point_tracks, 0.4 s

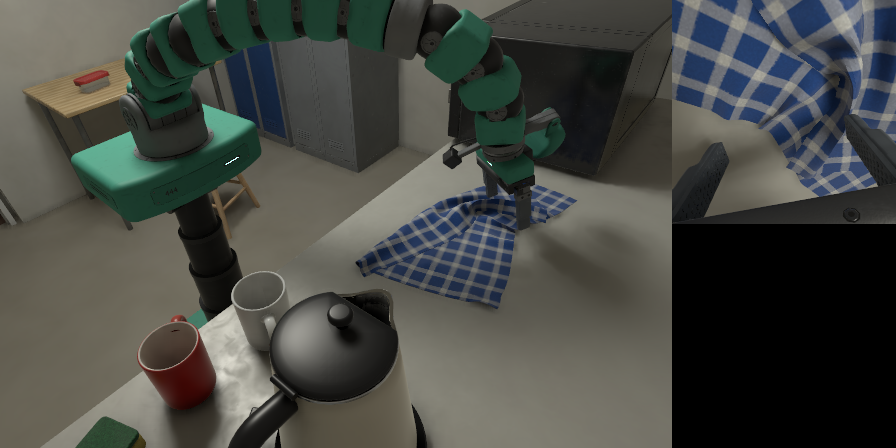R 315 -34 793, 30 73 62, -22 -58 79, 99. Camera 1438, -10 -79 -61
0: (501.8, 150.4, 0.719)
1: (523.7, 223.2, 0.747)
2: (489.5, 188.2, 0.840)

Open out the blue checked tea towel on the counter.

0: (520.7, 129.4, 0.747)
1: (526.5, 198.8, 0.783)
2: (513.6, 176.7, 0.847)
